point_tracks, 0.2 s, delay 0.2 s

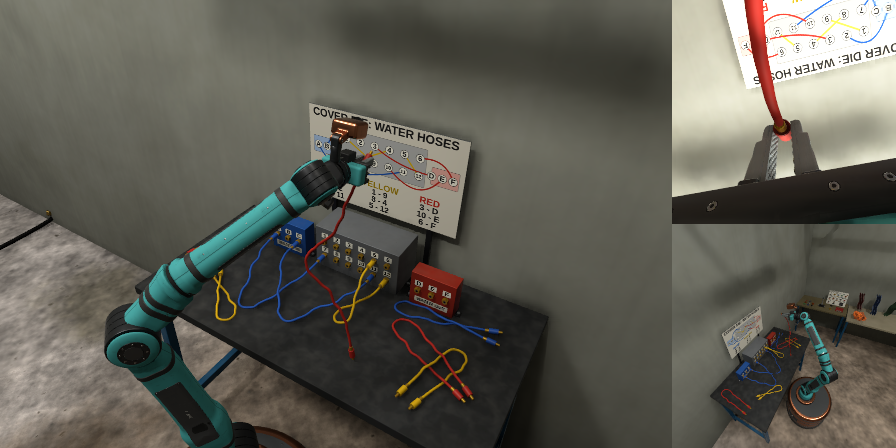R 74 -160 1278, 54 -32 78, -84 -31 45, 16. Base. Camera 1220, 0 -82 -57
0: (338.9, 171.0, 1.185)
1: (370.3, 161.5, 1.270)
2: (357.9, 158.0, 1.287)
base: (0.000, 0.000, 0.000)

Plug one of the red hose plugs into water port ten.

0: (338.6, 190.2, 1.259)
1: (364.6, 186.0, 1.355)
2: (358.1, 184.0, 1.364)
